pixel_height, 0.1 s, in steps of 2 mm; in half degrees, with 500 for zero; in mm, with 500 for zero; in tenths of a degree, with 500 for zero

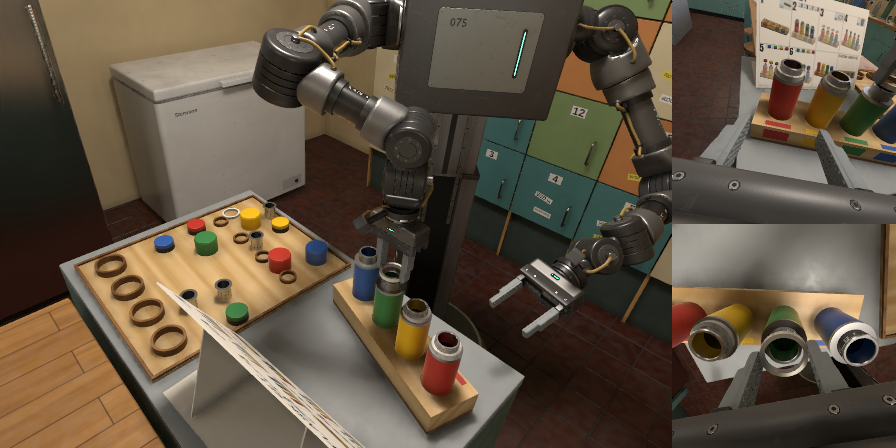R 134 589 698, 0 100 0, -68 0 74, 50. L 352 619 606, -82 37 -43, -46 0 89, 74. Base. Camera 1550, 2 57 82, 100 -3 0

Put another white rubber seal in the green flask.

R392268479500502500490 L511314465 B500500500
